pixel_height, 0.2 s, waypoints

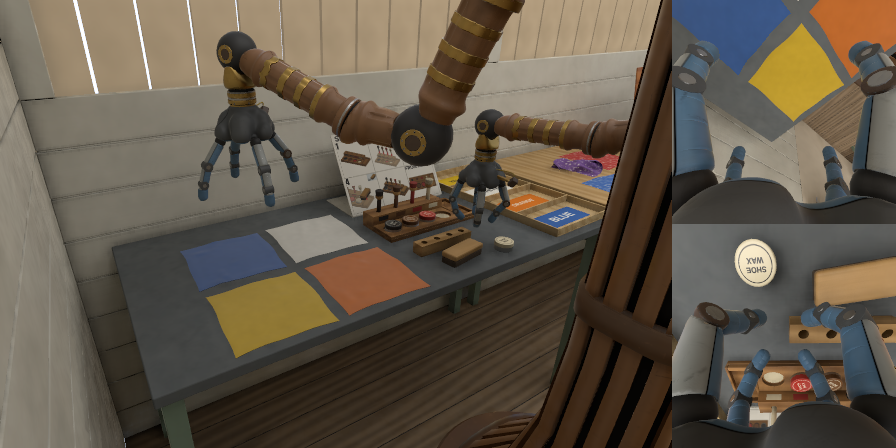R 425 554 1235, -1 100 1, -97 -1 25, 68, tips 0 -44 179, 44 0 179, 0 44 179, -44 0 179. L -200 342 954, 0 100 0, 86 0 51, 195, tips 0 110 179, 110 0 179, 0 -110 179, -110 0 179. Base. Camera 640, -1 42 91, 100 1 0

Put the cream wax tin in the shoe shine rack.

R487218086500500499499i500500500m500500500r500500500 L250183298500500500500 B500500500
